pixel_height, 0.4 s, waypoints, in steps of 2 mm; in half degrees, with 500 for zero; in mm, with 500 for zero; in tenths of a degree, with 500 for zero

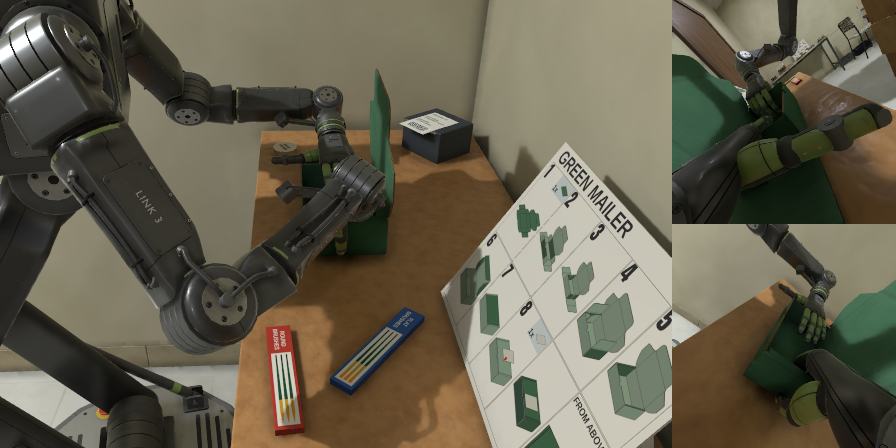R 19 602 898, 0 100 6, -3 -6 100, 19, tips 16 43 121, 21 77 125, 4 78 125, -12 78 121, -27 79 109. L 1 632 1119, 6 93 -37, -13 37 92, 96, tips 123 -4 34, 27 -144 97, 4 -154 102, -18 -145 97, -39 -127 80. Base. Camera 1422, 1 52 85, 100 -2 0

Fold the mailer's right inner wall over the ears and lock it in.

R340245411501500500484t503520490i500486497m500494498r500496499l500500500 L329202391500500501500t500500500i500500500m500500500r500500500l494508509 B500500500
